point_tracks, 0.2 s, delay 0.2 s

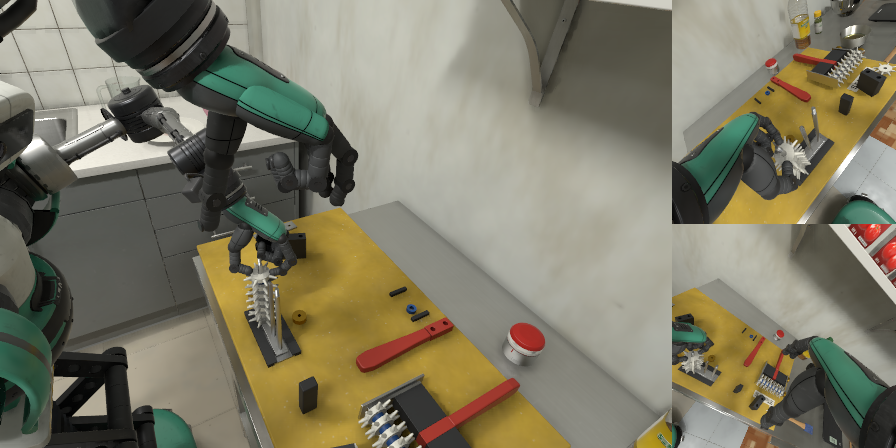R -53 -20 326, -6 80 59, 87 -25 42, 96, tips 15 -11 123, 23 101 125, 6 104 125, -10 40 67, -21 39 60. L -125 89 621, -12 93 35, -98 -7 -17, 15, tips 18 -26 107, 17 -66 108, 6 -44 65, -10 -42 58, -21 -41 52. Base. Camera 613, 6 -80 -59
0: (267.6, 54.5, 0.255)
1: (207.6, 216.7, 0.302)
2: (332.4, 187.2, 0.351)
3: (0.015, -0.011, 0.123)
4: (0.023, 0.101, 0.125)
5: (0.006, 0.104, 0.125)
6: (-0.010, 0.040, 0.067)
7: (-0.021, 0.039, 0.060)
10: (264.4, 208.5, 0.580)
11: (249.6, 275.5, 0.618)
12: (270.7, 276.4, 0.624)
13: (0.018, -0.026, 0.107)
14: (0.017, -0.066, 0.108)
15: (0.006, -0.044, 0.065)
16: (-0.010, -0.042, 0.058)
17: (-0.021, -0.041, 0.052)
base: (0.000, 0.000, 0.000)

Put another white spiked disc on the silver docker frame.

0: (291.9, 164.7, 0.267)
1: (248.6, 278.1, 0.339)
2: (333.9, 269.6, 0.354)
3: (0.015, 0.009, 0.124)
4: (0.024, 0.079, 0.125)
5: (0.006, 0.084, 0.125)
6: (-0.010, 0.040, 0.066)
10: (264.0, 206.9, 0.578)
11: (248.1, 274.3, 0.616)
12: (271.6, 275.2, 0.622)
13: (0.018, -0.023, 0.107)
14: (0.017, -0.069, 0.108)
15: (0.006, -0.044, 0.064)
16: (-0.010, -0.043, 0.057)
